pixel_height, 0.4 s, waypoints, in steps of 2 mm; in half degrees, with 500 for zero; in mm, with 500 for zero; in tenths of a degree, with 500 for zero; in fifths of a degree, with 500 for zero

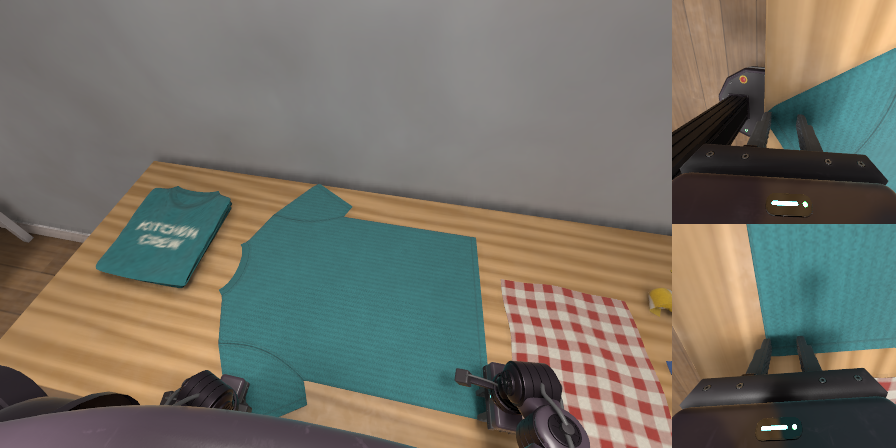R 316 767 111, 0 100 0, 20 0 98, 36. L -207 767 88, 0 100 0, 20 0 98, 36. Base. Head 12 52. Camera 1605, 0 78 62, 100 0 0

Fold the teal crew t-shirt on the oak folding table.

R481405416 L237417418 B500500500
